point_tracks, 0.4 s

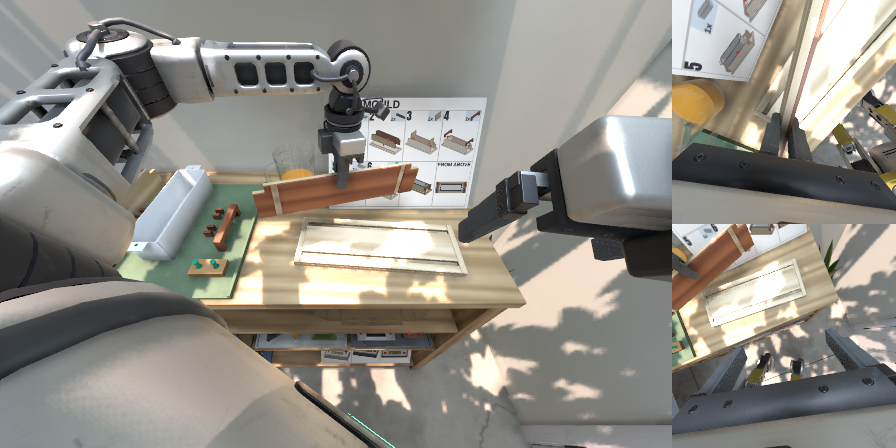R 187 13 207, 7 31 95, 99 13 -12, 110. L 10 -96 493, -3 68 73, 29 71 -64, 12. Base. Head 30 48. Camera 481, 0 -67 -74
0: (761.3, 164.1, 0.094)
1: (463.0, 228.1, 0.215)
2: (616.5, 246.9, 0.200)
10: (342.4, 125.0, 0.405)
11: (341.7, 183.7, 0.483)
12: (337.3, 175.4, 0.504)
base: (0.000, 0.000, 0.000)
head: (0.525, 0.838)

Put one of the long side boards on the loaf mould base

0: (761.3, 164.8, 0.094)
1: (463.0, 228.4, 0.215)
2: (616.4, 247.3, 0.200)
10: (381.4, 151.2, 0.443)
11: (372.4, 200.1, 0.525)
12: (371.3, 194.5, 0.538)
